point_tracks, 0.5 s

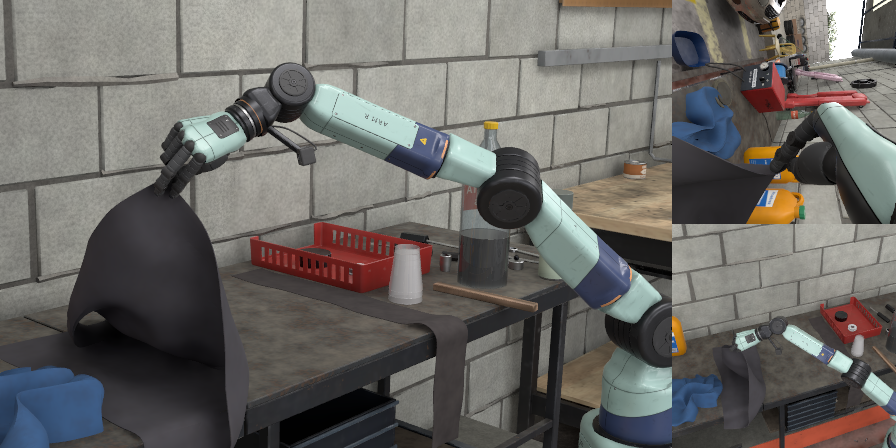R -243 -49 1504, -70 69 21, -31 -2 -95, 0, tips -2 51 120, 20 37 120, 8 55 128, -10 43 56, -22 42 51. Camera 1524, 2 -98 -22
0: (223.8, 131.3, 1.478)
1: (171.5, 189.6, 1.513)
2: (165.2, 188.9, 1.494)
3: (-0.002, 0.051, 0.120)
4: (0.020, 0.037, 0.120)
5: (0.008, 0.055, 0.128)
6: (-0.010, 0.043, 0.056)
7: (-0.022, 0.042, 0.051)

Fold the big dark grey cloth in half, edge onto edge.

0: (223.8, 131.2, 1.478)
1: (171.5, 189.5, 1.513)
2: (165.2, 188.8, 1.494)
3: (0.020, 0.084, 0.101)
4: (0.018, 0.030, 0.116)
5: (0.004, 0.030, 0.113)
6: (-0.010, 0.044, 0.055)
7: (-0.021, 0.041, 0.051)
